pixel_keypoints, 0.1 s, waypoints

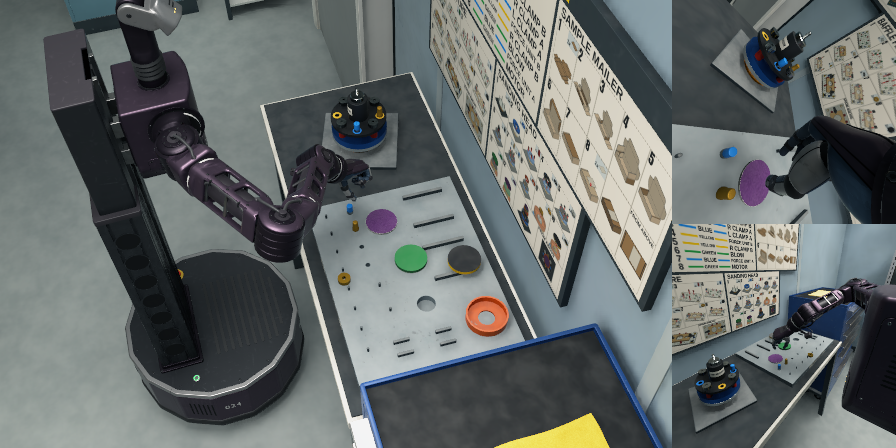R 51 -78 1918, 33 70 64, 49 -70 51, 18, tips 13 18 104, 13 60 106, 6 37 62, -8 33 56, -18 33 50. Base. Camera 1577, -7 -62 -78

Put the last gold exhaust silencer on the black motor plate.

R500433515515496514520483512t500500500i500500500m500500499r500500500l500500500 B500500500
